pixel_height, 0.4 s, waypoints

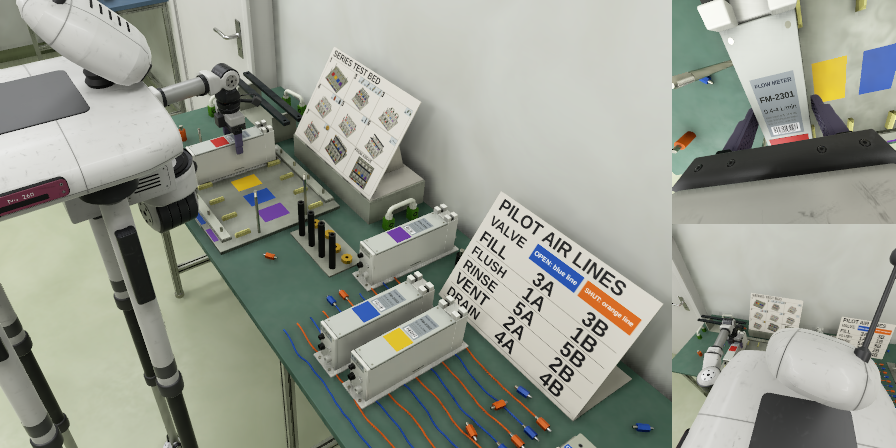R -311 979 1572, 0 100 1, 54 0 -84, 72. Base. Camera 1082, 0 64 77, 100 -1 0

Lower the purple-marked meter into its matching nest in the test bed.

R232137126500500500500 B500500500
